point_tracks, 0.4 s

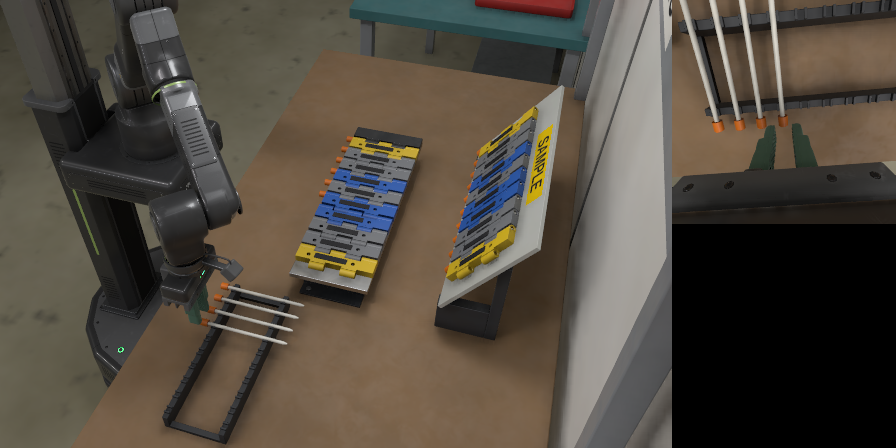R -240 152 1194, 1 71 70, -31 67 -68, 19. Base. Camera 1009, -1 -71 -70
0: (186.6, 264.0, 1.110)
1: (202.6, 301.8, 1.207)
2: (192.7, 318.6, 1.181)
base: (0.000, 0.000, 0.000)

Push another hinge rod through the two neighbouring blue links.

0: (187.7, 267.2, 1.115)
1: (203.5, 304.6, 1.213)
2: (193.7, 321.4, 1.186)
